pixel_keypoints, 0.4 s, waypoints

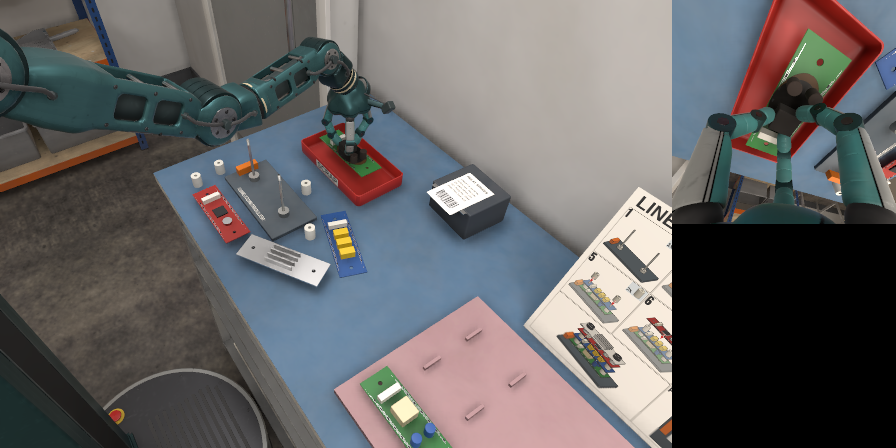R 27 -187 1140, 0 69 73, -84 40 -38, 30, tips 0 -21 152, 22 13 151, -20 12 152. Base. Camera 790, -1 -67 -74

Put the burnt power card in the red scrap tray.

R512332525518392521505399527t500504498i484495493m515496494
